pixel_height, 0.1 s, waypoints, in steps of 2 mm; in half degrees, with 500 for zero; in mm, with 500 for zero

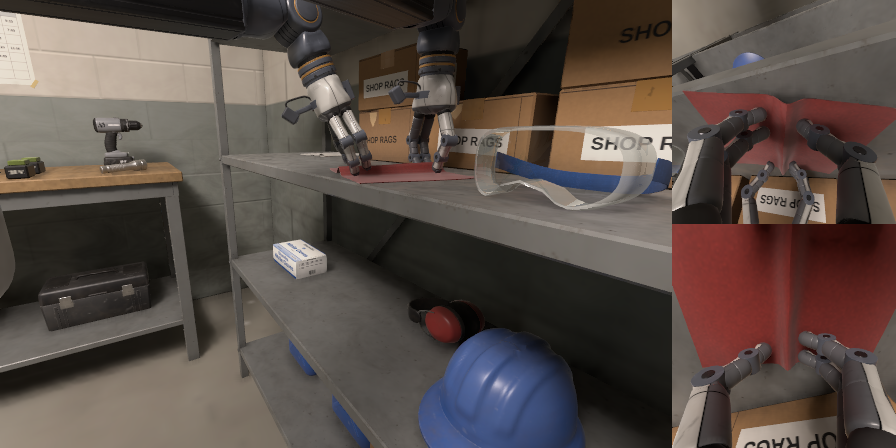R 172 52 612, 0 100 0, -28 0 96, 28, tips 0 -22 143, 12 24 145, -12 23 145. L 34 50 585, 39 92 -1, -19 9 98, 30, tips 0 22 144, 12 -26 145, -12 -23 145. Camera 1018, 0 26 97, 100 1 0

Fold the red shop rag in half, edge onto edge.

R430164482500500500488t500506499i500494500m500494499 L354166482498500500488t500494499i500508499m500506499
